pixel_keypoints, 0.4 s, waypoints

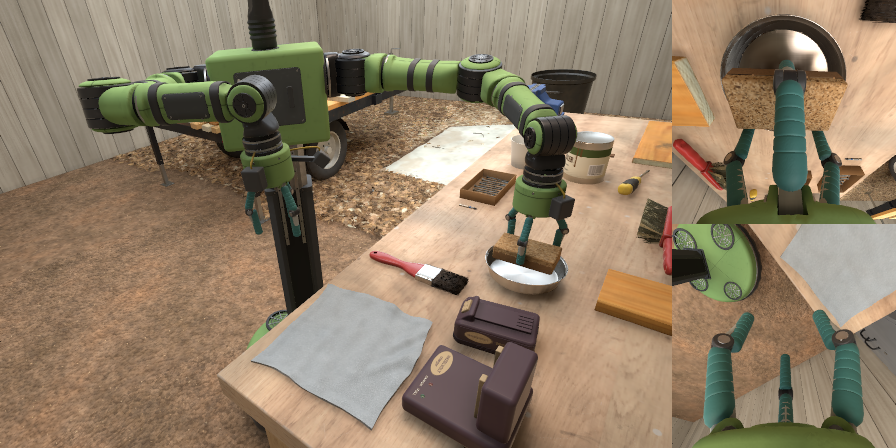R -100 0 742, 14 86 50, 67 29 -68, 74. L 380 49 792, 8 86 50, -99 -1 17, 86. Camera 529, -8 -86 -50

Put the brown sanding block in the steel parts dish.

R431409500432488500461510500 L699470515663548513714550515
